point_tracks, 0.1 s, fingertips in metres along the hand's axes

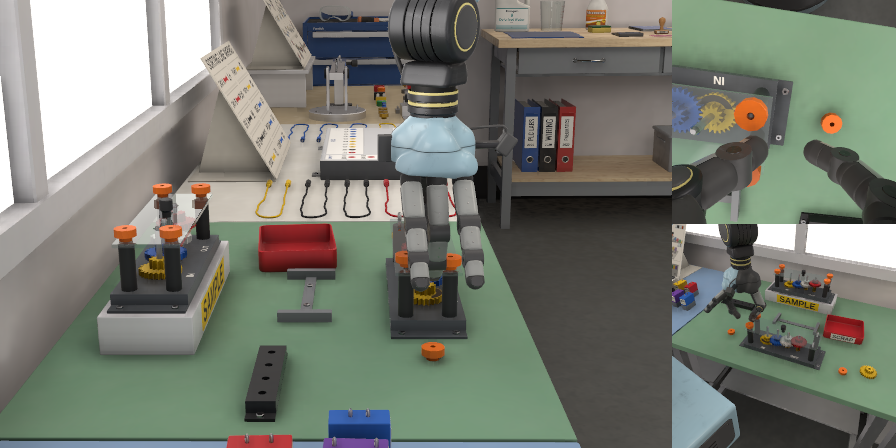R 116 39 1169, 1 96 27, 6 27 -96, 30, tips 0 -26 175, 30 125 157, 0 28 178, -30 124 158. Base. Camera 462, -1 -96 -27
0: (430.9, 158.9, 1.136)
1: (426.0, 248.8, 1.193)
2: (432.4, 261.0, 1.144)
3 thumb: (0.000, -0.026, 0.175)
4 index: (0.030, 0.125, 0.157)
5 middle: (0.000, 0.028, 0.178)
6 ring: (-0.030, 0.124, 0.158)
base: (0.000, 0.000, 0.000)

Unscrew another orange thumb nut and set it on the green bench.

0: (418.3, 156.3, 1.154)
1: (414.2, 244.5, 1.212)
2: (420.5, 257.6, 1.159)
3 thumb: (0.000, -0.032, 0.176)
4 index: (0.030, 0.124, 0.157)
5 middle: (0.000, 0.027, 0.178)
